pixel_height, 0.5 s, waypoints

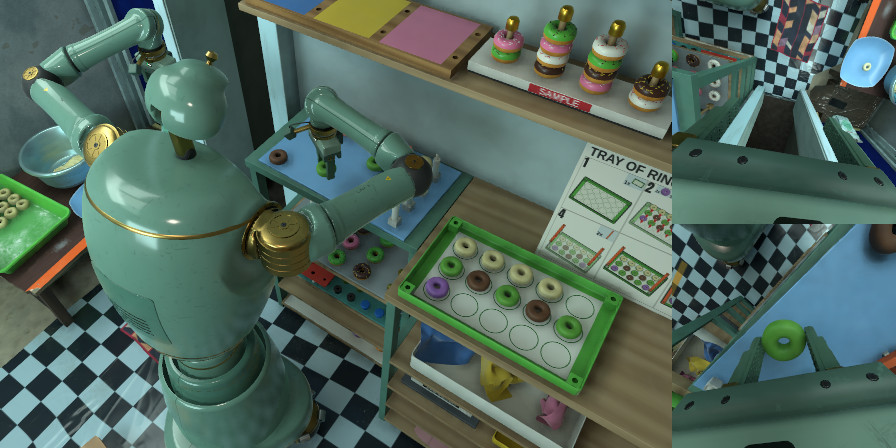R -59 1020 1036, 0 100 0, -38 0 93, 53. L -503 936 1258, 0 100 0, -83 0 56, 110. Base. Camera 1105, -3 77 64, 100 3 0

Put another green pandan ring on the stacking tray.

R382183142501506500494 L166092169 B500500500
